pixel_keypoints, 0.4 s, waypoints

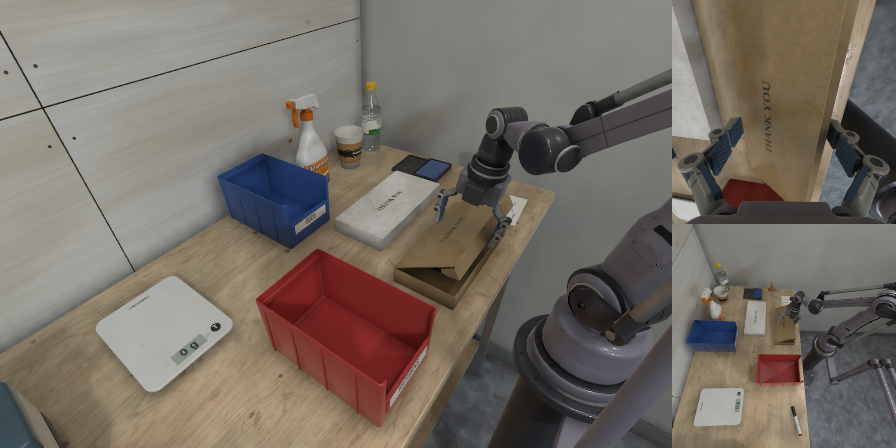R 259 15 737, -5 73 68, 78 45 -43, 102. Camera 552, -6 -79 -61

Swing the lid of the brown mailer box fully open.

R633390471586445476640489482
